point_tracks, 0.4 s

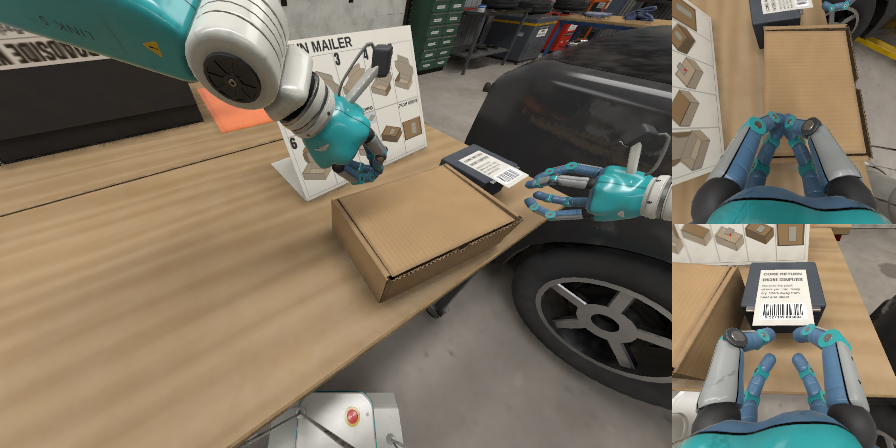R 383 -64 426, -48 -20 86, 78 35 52, 32, tips 0 -22 123, 22 0 123, 0 23 124, -23 0 123. L 56 -84 340, 62 28 73, 76 1 -65, 0, tips 0 5 124, 6 0 123, 0 -5 123, -5 0 123. Base. Head 0 48. Camera 1149, 0 -67 -74
0: (640.4, 195.4, 0.323)
1: (532.3, 183.2, 0.412)
2: (540.9, 194.7, 0.439)
3: (0.000, -0.022, 0.123)
4: (0.022, 0.000, 0.123)
5: (0.000, 0.023, 0.124)
6: (-0.023, 0.000, 0.123)
10: (318.6, 118.2, 0.252)
11: (377.8, 166.6, 0.333)
12: (366.3, 168.6, 0.346)
13: (0.000, 0.005, 0.124)
14: (0.006, 0.000, 0.123)
15: (0.000, -0.005, 0.123)
16: (-0.005, 0.000, 0.123)
base: (0.000, 0.000, 0.000)
head: (-0.001, 0.838)

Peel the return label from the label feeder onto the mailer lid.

0: (617.5, 184.0, 0.336)
1: (517.3, 174.5, 0.425)
2: (526.6, 186.3, 0.452)
4: (0.022, 0.000, 0.122)
6: (-0.022, 0.000, 0.123)
10: (318.6, 118.3, 0.252)
11: (377.8, 166.7, 0.333)
12: (366.3, 168.7, 0.346)
13: (0.000, -0.020, 0.105)
14: (-0.026, 0.000, 0.096)
15: (0.000, 0.027, 0.095)
16: (0.025, 0.000, 0.097)
